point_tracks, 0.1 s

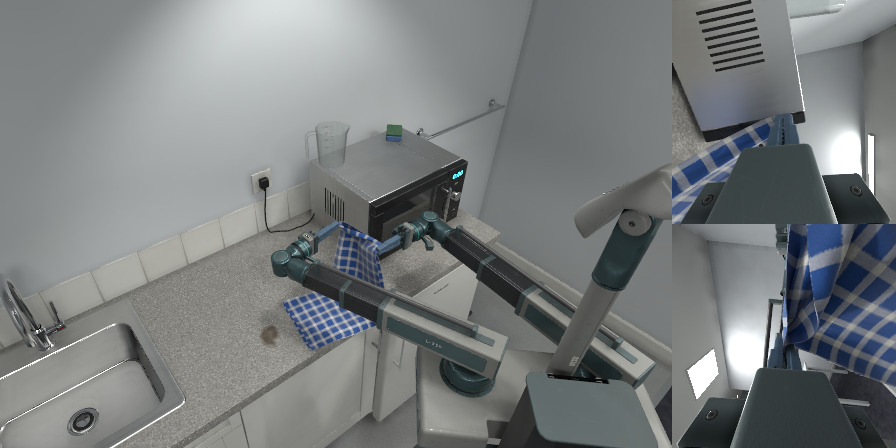R 139 83 1448, -76 37 -53, -4 80 60, 3. L -3 6 1538, 69 -49 53, 4 -71 -71, 1. Camera 2107, 0 -78 -62
0: (404.4, 234.9, 1.512)
1: (379.0, 246.4, 1.441)
2: (378.4, 251.9, 1.455)
10: (308.4, 243.0, 1.475)
11: (334.1, 222.5, 1.531)
12: (333.9, 226.8, 1.545)

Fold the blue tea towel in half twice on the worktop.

0: (405.2, 229.7, 1.510)
1: (380.2, 236.8, 1.434)
2: (378.9, 242.0, 1.445)
10: (311.0, 235.4, 1.479)
11: (335.9, 211.8, 1.522)
12: (336.2, 215.5, 1.537)
